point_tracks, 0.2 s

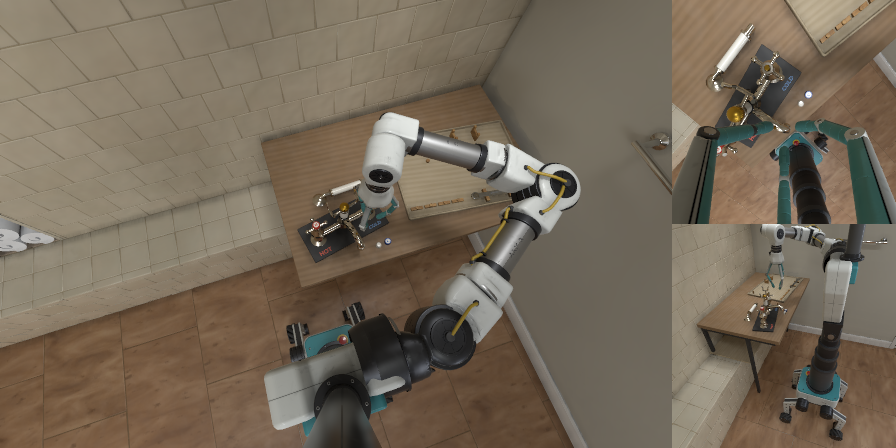R 96 -21 888, 1 36 93, 55 78 -30, 36, tips 0 -24 199, 21 13 199, -21 13 200. Base. Camera 1815, 0 -36 -93
0: (373.3, 197.3, 0.776)
1: (363.1, 208.0, 0.896)
2: (374.5, 223.3, 0.879)
3: (0.000, -0.024, 0.199)
4: (0.021, 0.013, 0.199)
5: (-0.021, 0.013, 0.200)
base: (0.000, 0.000, 0.000)

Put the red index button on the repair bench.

0: (347.8, 192.7, 0.755)
1: (341.9, 203.8, 0.876)
2: (351.1, 220.4, 0.858)
4: (0.021, 0.012, 0.199)
5: (-0.021, 0.012, 0.200)
